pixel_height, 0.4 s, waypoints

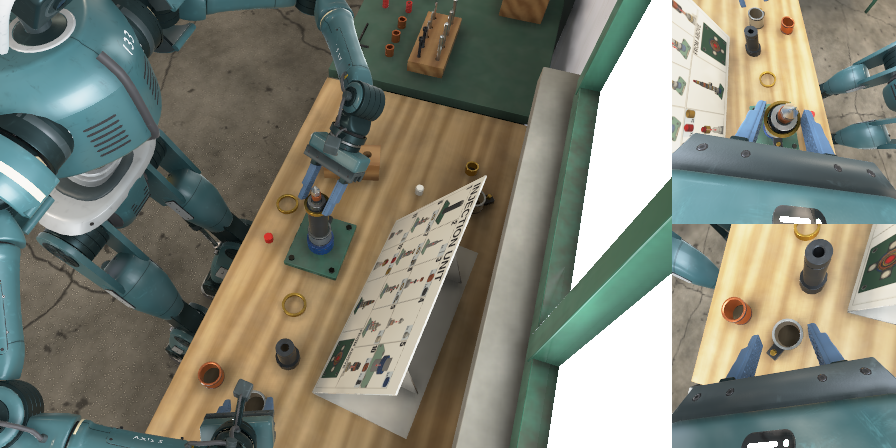R -177 967 203, -3 82 57, 100 0 5, 64. L -57 848 558, -43 73 -53, -78 0 63, 50. Base. Camera 1032, -2 86 51, 100 2 0

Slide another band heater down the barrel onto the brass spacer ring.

R251404035 L318212140500500500490 B500500500
